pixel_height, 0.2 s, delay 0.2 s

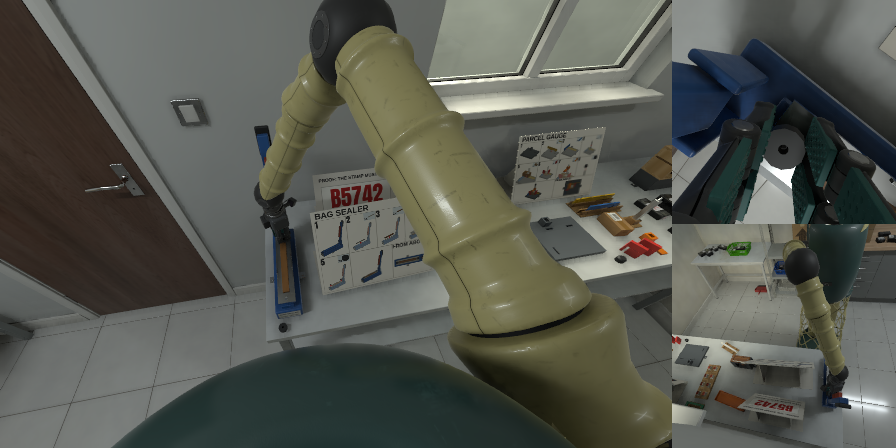R -197 739 591, -2 99 13, 52 12 -85, 24. Base. Head -8 49. Camera 846, 0 76 66, 100 0 0

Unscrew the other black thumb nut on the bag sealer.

R281234106502398487495 B500500500 E499499
